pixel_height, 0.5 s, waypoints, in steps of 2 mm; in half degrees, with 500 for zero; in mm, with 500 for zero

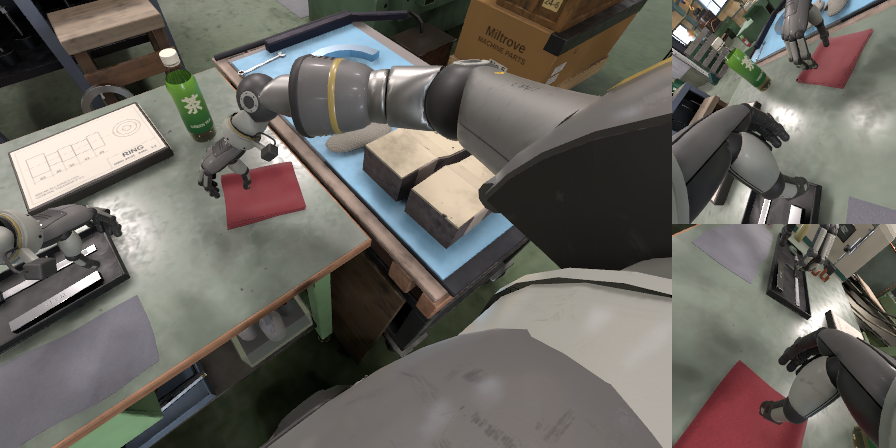R -210 492 401, 0 100 -1, -95 0 -30, 46, tips 13 10 104, 18 69 105, 3 69 105, -10 69 102, -22 68 93. L -374 446 244, 0 100 0, -15 0 -99, 46, tips 13 -10 104, 18 -68 105, 3 -69 105, -10 -69 102, -23 -71 92. Camera 1307, 0 84 54, 100 0 0

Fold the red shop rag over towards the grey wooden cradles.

R231196397500499501501t500500500i500500500m500501500r500500500l499502499 L109243428500500500501t500500500i500500500m500500500l500500500
